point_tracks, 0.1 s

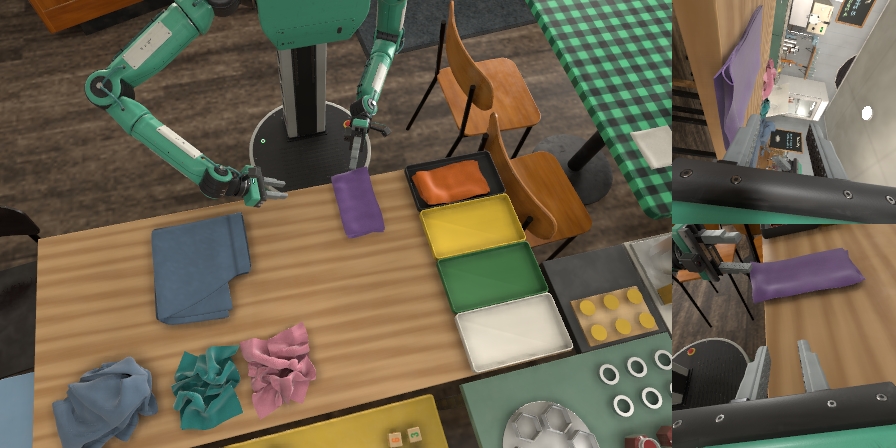R -162 -101 1361, 78 6 63, 24 89 -39, 30. L 56 -200 1439, -17 89 -43, 5 -43 -90, 50. Base. Camera 1293, 3 -41 -91
0: (244.3, 184.3, 1.286)
1: (279.0, 181.9, 1.371)
2: (282.2, 196.3, 1.351)
10: (358.5, 128.9, 1.491)
11: (353.7, 153.1, 1.408)
12: (351.8, 165.3, 1.471)
base: (0.000, 0.000, 0.000)

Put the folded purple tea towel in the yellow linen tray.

0: (244.3, 184.3, 1.285)
1: (279.0, 181.9, 1.370)
2: (282.2, 196.3, 1.351)
10: (358.4, 128.9, 1.491)
11: (353.6, 153.0, 1.408)
12: (351.7, 165.3, 1.471)
